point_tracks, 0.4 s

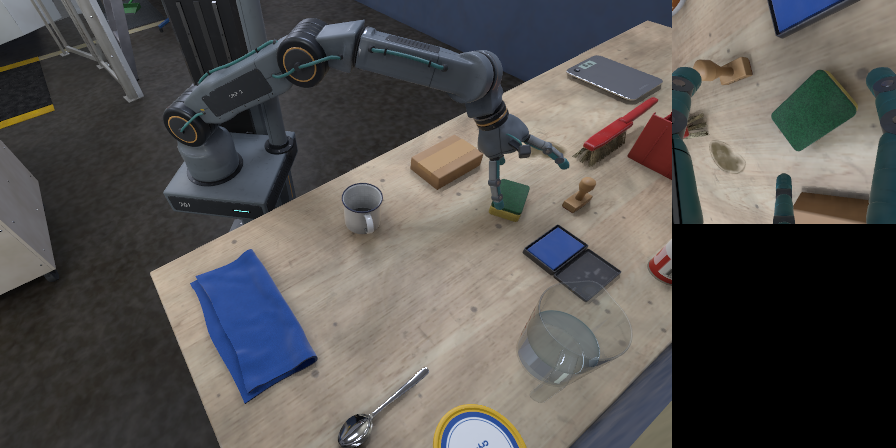R 390 -103 802, 58 64 51, -76 21 61, 142, tips 0 -82 147, 71 41 147, -71 41 147. Camera 662, -6 -64 -76
0: (498.0, 131.5, 0.742)
1: (561.6, 162.8, 0.752)
2: (480.4, 184.6, 0.852)
3: (0.000, -0.082, 0.147)
4: (0.071, 0.041, 0.147)
5: (-0.071, 0.041, 0.147)

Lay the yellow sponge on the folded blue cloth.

0: (501.2, 132.7, 0.749)
1: (564.9, 163.3, 0.758)
2: (484.2, 185.4, 0.859)
3: (0.000, -0.082, 0.146)
